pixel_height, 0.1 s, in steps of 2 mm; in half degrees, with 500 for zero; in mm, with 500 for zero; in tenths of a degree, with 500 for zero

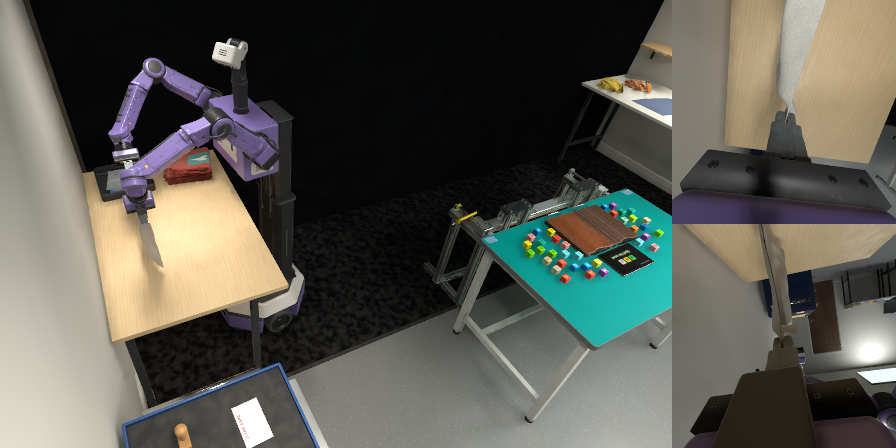R -733 1100 1487, 41 41 -82, 89 1 45, 2. L -612 1108 1248, -9 98 19, 89 0 45, 2. Base. Camera 2219, 5 65 76, 100 -8 0

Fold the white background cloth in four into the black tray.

R139179551499500503498 L151221548501500497498
